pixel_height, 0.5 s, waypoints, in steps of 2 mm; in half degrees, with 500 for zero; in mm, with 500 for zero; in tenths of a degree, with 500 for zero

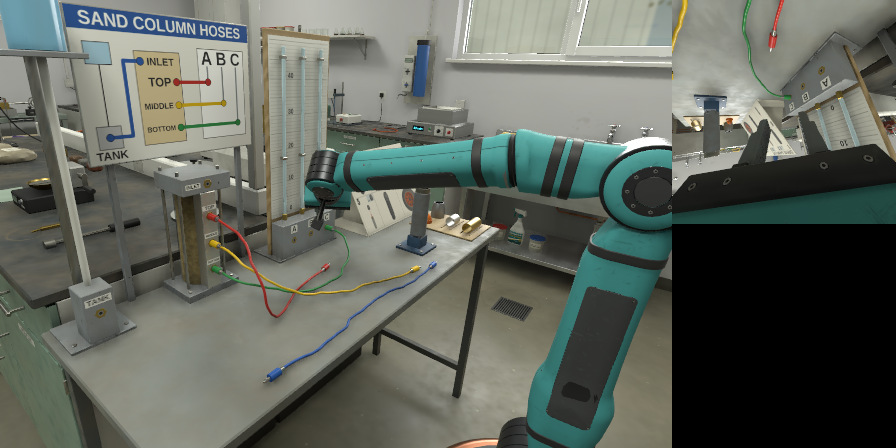R -8 355 1019, 1 64 76, -100 -1 2, 40. Base. Camera 1371, 1 36 93, 100 -4 0

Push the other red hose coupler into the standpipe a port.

R324248444499566499500
